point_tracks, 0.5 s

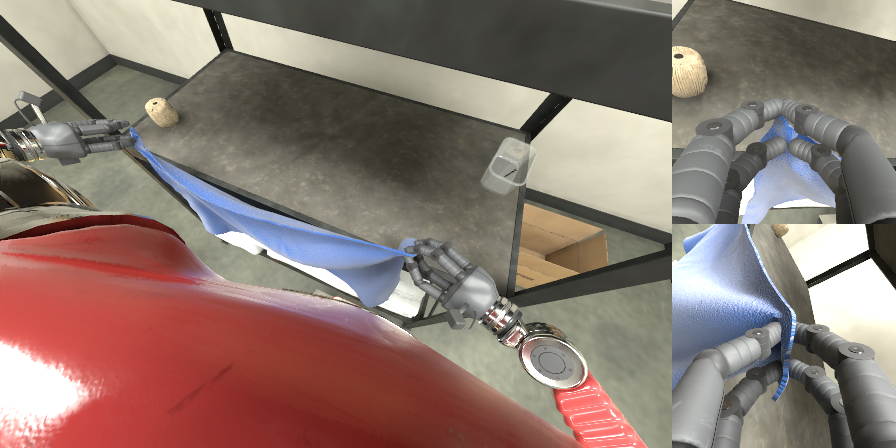R 157 56 464, -64 -56 52, 22 -78 -58, 0, tips 18 -6 147, 18 7 147, -18 8 148, -18 -6 147. L -521 -227 574, 51 -45 73, 86 31 -41, 0, tips 18 3 146, 18 -6 147, -18 -4 147, -18 12 145. Head 25 63. Camera 1425, 0 -45 -89
0: (471.1, 294.6, 0.402)
1: (412.0, 254.5, 0.469)
2: (416.2, 247.3, 0.458)
3: (0.018, -0.006, 0.147)
4: (0.018, 0.007, 0.147)
5: (-0.018, 0.008, 0.148)
6: (-0.018, -0.006, 0.147)
10: (55.8, 139.9, 0.486)
11: (125.4, 131.4, 0.570)
12: (121.5, 130.1, 0.578)
13: (0.018, 0.003, 0.146)
14: (0.018, -0.006, 0.147)
15: (-0.018, -0.004, 0.147)
16: (-0.018, 0.012, 0.145)
head: (0.428, 1.100)

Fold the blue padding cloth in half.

0: (471.4, 294.4, 0.401)
1: (412.1, 254.3, 0.469)
2: (416.3, 247.1, 0.457)
3: (0.018, 0.027, 0.124)
4: (0.018, -0.038, 0.112)
5: (-0.018, -0.039, 0.110)
6: (-0.018, 0.040, 0.110)
10: (55.4, 139.6, 0.486)
11: (125.3, 131.1, 0.570)
12: (121.3, 129.9, 0.578)
13: (0.018, -0.027, 0.125)
14: (0.018, 0.038, 0.112)
15: (-0.018, 0.038, 0.112)
16: (-0.018, -0.029, 0.118)
head: (0.429, 1.100)
